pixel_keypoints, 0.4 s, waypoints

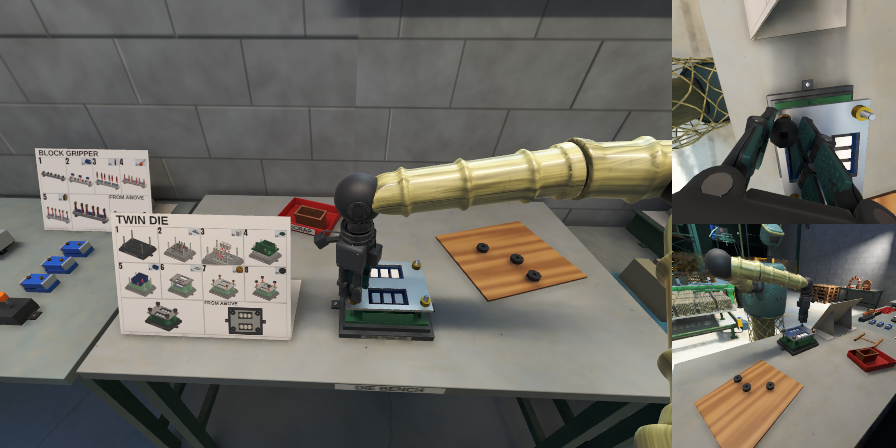R 40 138 645, 0 79 61, 44 -55 71, 31. Base. Camera 658, 0 -79 -62

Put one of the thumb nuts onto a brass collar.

R519536510513604515520585503 B500500500
